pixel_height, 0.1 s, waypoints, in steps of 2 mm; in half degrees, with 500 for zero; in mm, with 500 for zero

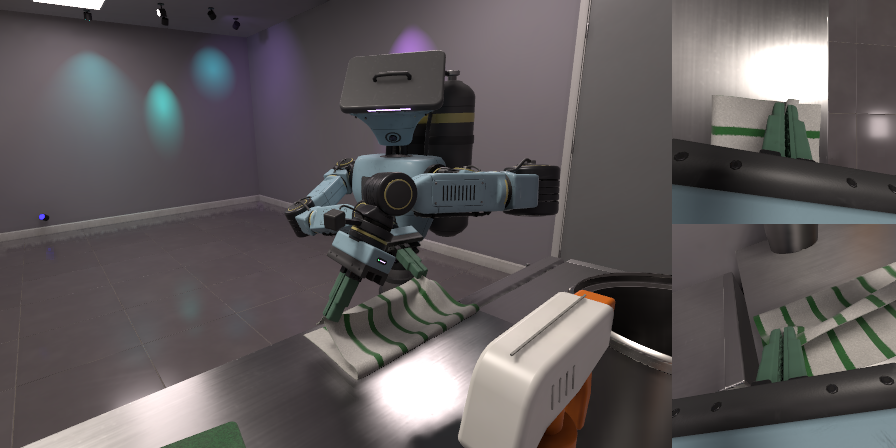R 159 293 725, 39 35 -85, -91 0 -42, 2. L -14 289 552, -46 86 -24, -46 1 89, 2. Camera 1262, -1 25 97, 100 3 0

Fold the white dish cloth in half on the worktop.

R413278473500499499502 L326321475500500500503
